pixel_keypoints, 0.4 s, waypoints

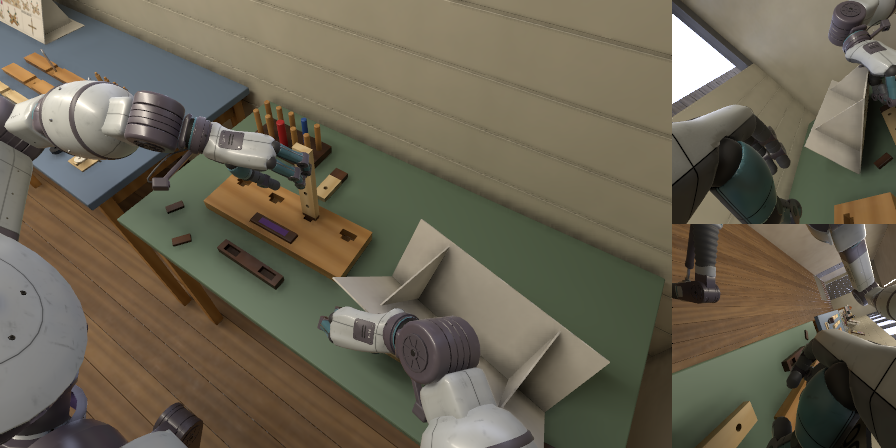R 46 196 746, 12 11 99, -98 -16 13, 26, tips 24 26 133, 25 90 135, 9 55 92. L -100 -85 759, 48 34 81, -87 9 48, 43, tips 22 -26 153, 29 -89 154, 6 -91 154. Base. Camera 1637, -3 -59 -81

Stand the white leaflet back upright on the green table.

R519663500536651500510644500t500501500i500500500m500499500 L429388434446462428479447439t500500501i500499500m500502500 B500500500
